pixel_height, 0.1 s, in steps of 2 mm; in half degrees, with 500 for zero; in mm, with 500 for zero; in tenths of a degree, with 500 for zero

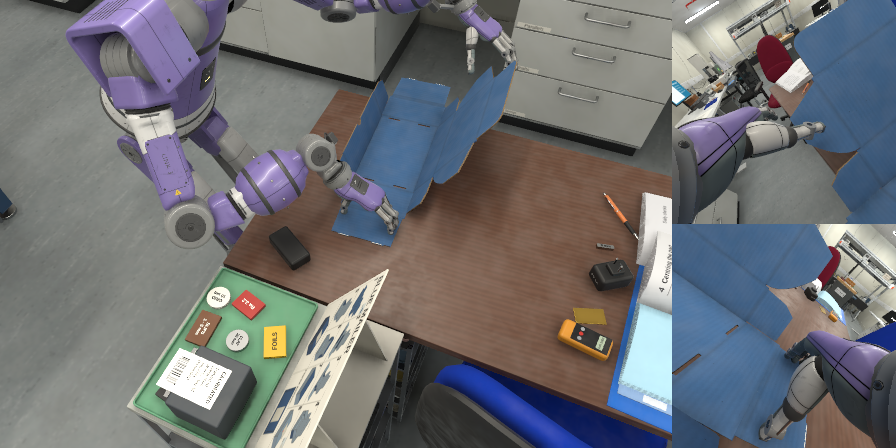R 31 1017 776, 3 100 -1, 94 -3 -33, 96, tips 16 -12 122, 21 105 124, 4 107 125, -13 107 121. L 321 888 1148, 4 99 -14, -85 11 51, 66, tips 83 -50 103, 26 -131 108, 5 -133 117, -15 -117 114. Base. Camera 1771, -3 80 60, 100 4 0

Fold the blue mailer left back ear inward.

R367218373500501501492t502504501i500500500m499499502r500500500 L479063441500500500462t475448472i501490491m500481487r498474485 B500500500
